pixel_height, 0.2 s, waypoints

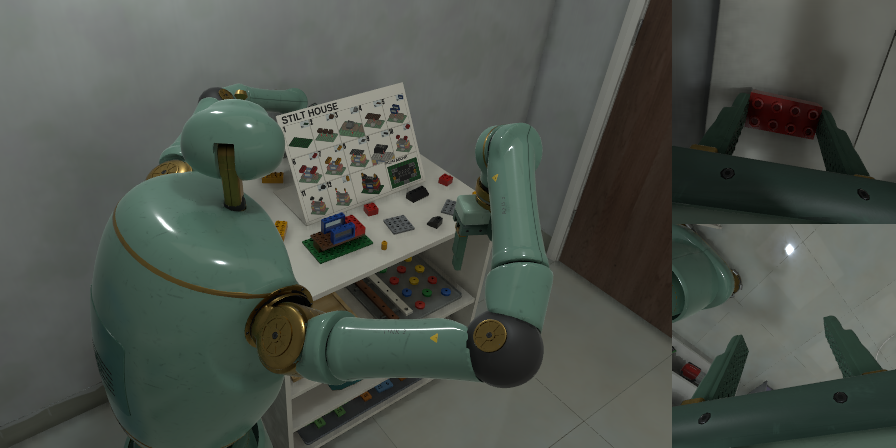R 254 608 694, 0 100 0, 100 0 10, 73. L -69 904 1509, 21 97 14, 55 0 -83, 63. Base. Camera 926, 1 61 79, 100 -2 0

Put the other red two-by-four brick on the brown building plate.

R481259318 L308154031500500500490 B500500500
